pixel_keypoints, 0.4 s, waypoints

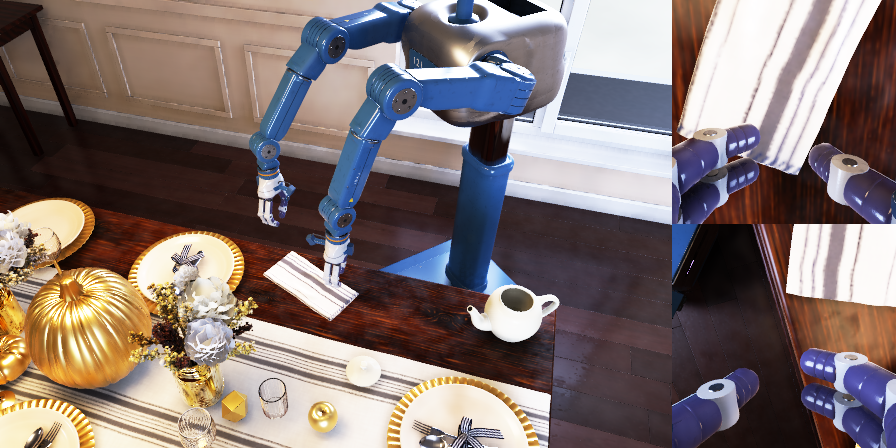R -173 -17 1668, 8 82 57, -52 53 -67, 25, tips 0 -24 144, 12 18 145, -12 18 145. L 5 138 1533, 1 71 70, 37 -65 66, 29, tips 0 24 145, 12 -22 146, -12 -23 146. Camera 1220, -2 -73 -68

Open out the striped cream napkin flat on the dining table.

R444466487458514483444526482t500500501i500505501m500505501 L508534495514569495501589495t500500500i500499500m500499500
